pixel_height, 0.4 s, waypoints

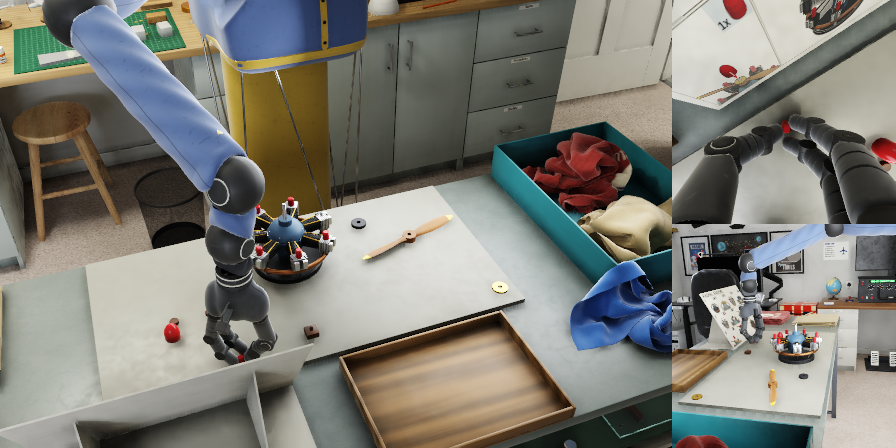R -180 975 864, -1 100 1, -97 -2 26, 1, tips 0 -12 177, 15 15 179, -15 9 177. Base. Camera 1014, -1 62 78, 100 1 0

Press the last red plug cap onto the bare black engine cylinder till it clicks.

R252310095500499501499t500505498i500493497m500500499 B500500500
